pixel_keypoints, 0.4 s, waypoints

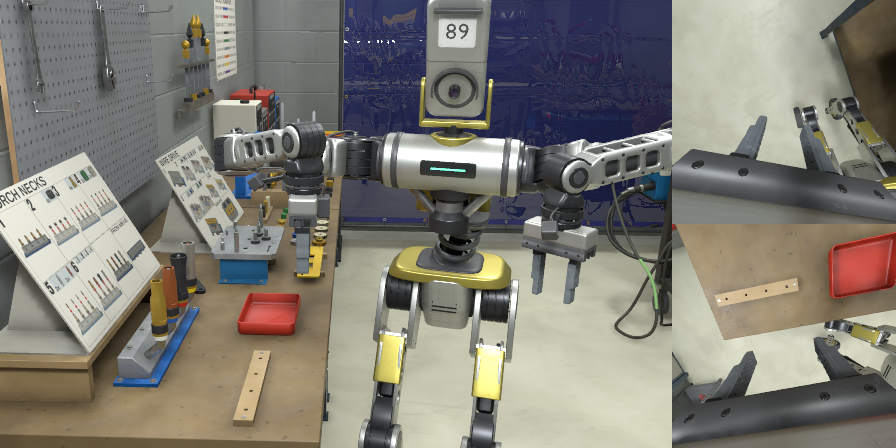R -57 59 1162, -2 96 29, -2 -29 96, 80. L 376 117 1136, -1 96 29, -72 -21 66, 47. Base. Camera 618, 1 -96 -29

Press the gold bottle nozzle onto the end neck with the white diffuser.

R472450500471563500473535500 L722500500 B500500500
